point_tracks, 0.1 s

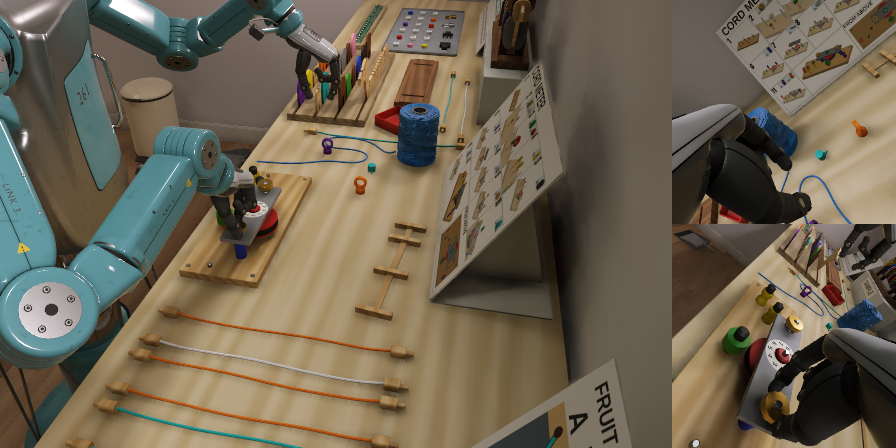R -168 1 950, 1 81 59, 42 -54 73, 6, tips 2 32 124, 23 61 125, 7 43 72. L -33 -272 1165, 1 81 59, -99 -6 11, 17, tips 15 -25 124, 15 -69 126, 7 -44 74. Base. Camera 643, -1 -81 -59
0: (227.5, 161.8, 0.879)
1: (232.0, 227.6, 0.940)
2: (240.3, 219.4, 0.959)
3: (0.002, 0.032, 0.124)
4: (0.023, 0.061, 0.125)
5: (0.007, 0.043, 0.072)
10: (317.4, 34.2, 1.095)
11: (310.4, 92.0, 1.167)
12: (327.9, 92.7, 1.163)
13: (0.015, -0.025, 0.124)
14: (0.015, -0.069, 0.126)
15: (0.007, -0.044, 0.074)
base: (0.000, 0.000, 0.000)

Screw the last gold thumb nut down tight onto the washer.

0: (227.7, 161.6, 0.878)
1: (233.3, 226.6, 0.942)
2: (239.8, 220.2, 0.956)
3: (0.019, 0.044, 0.121)
4: (0.017, 0.050, 0.121)
10: (317.4, 34.2, 1.094)
11: (310.4, 92.0, 1.167)
12: (327.7, 92.7, 1.163)
13: (0.016, -0.025, 0.124)
